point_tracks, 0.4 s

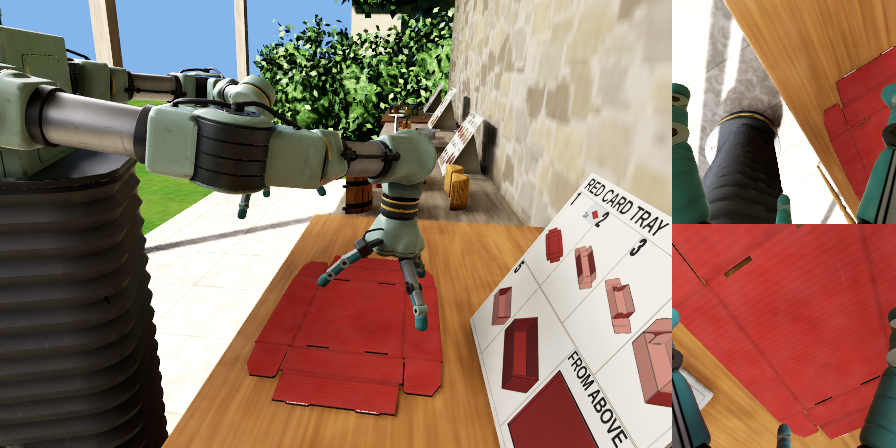R 85 126 796, -9 94 32, -35 -33 88, 142, tips 0 -109 127, 96 55 129, -96 55 129. L -132 -45 1078, 19 94 28, 97 -14 -20, 142, tips 0 106 130, 91 -53 133, -91 -52 133. Base. Camera 1187, 1 -95 -31
0: (394.9, 230.8, 0.758)
1: (409.4, 322.7, 0.725)
2: (366.1, 277.1, 0.867)
3: (0.000, -0.109, 0.127)
4: (0.096, 0.055, 0.129)
5: (-0.096, 0.055, 0.129)
10: (264.9, 151.4, 1.045)
11: (311.2, 198.1, 1.062)
12: (243.7, 208.4, 1.094)
13: (0.000, 0.106, 0.130)
14: (0.091, -0.053, 0.133)
15: (-0.091, -0.052, 0.133)
base: (0.000, 0.000, 0.000)

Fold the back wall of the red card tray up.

0: (395.0, 237.7, 0.761)
1: (409.5, 329.4, 0.729)
2: (366.3, 282.9, 0.871)
4: (0.095, 0.055, 0.129)
5: (-0.095, 0.055, 0.129)
13: (0.000, 0.110, 0.127)
14: (0.096, -0.055, 0.129)
15: (-0.096, -0.055, 0.129)
